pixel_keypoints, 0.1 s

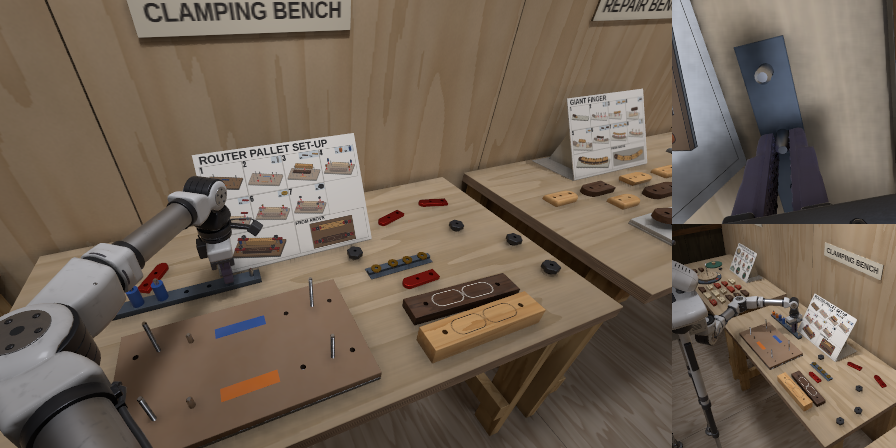R -256 122 767, 0 81 59, 35 55 -76, 10. Base. Head -18 36. Camera 580, 0 -81 -58

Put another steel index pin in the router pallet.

R381515500391571495393579505 B500500500
